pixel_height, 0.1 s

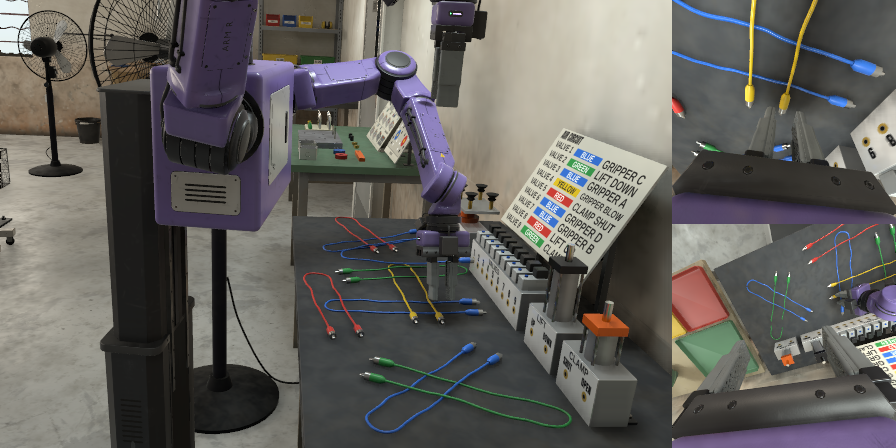R 158 82 906, 0 100 0, 8 0 100, 94. L 232 486 1131, 4 96 -27, 99 0 14, 24. Base. Camera 541, 2 30 95, 100 -5 0

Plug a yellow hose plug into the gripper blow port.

R443093459 L440299044499503500499 B500500500
